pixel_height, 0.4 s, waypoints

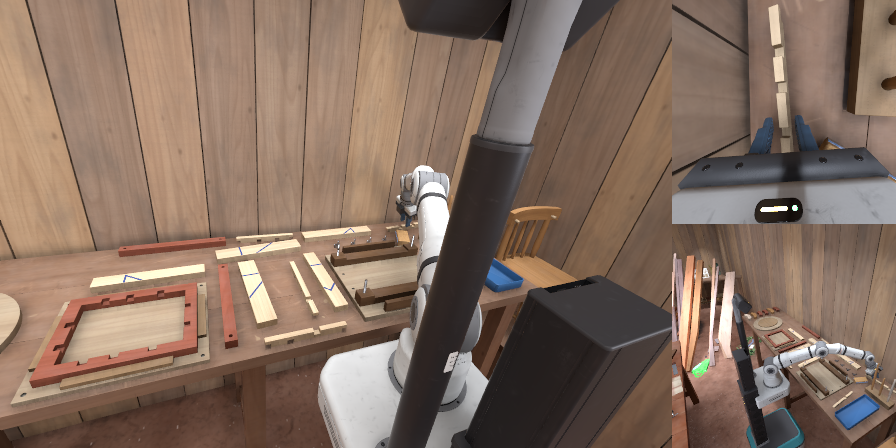R 366 579 1285, 16 92 37, 44 27 -86, 30. Base. Camera 626, 4 43 90, 100 -9 0

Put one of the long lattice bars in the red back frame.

R404224024500500500500 B500500500
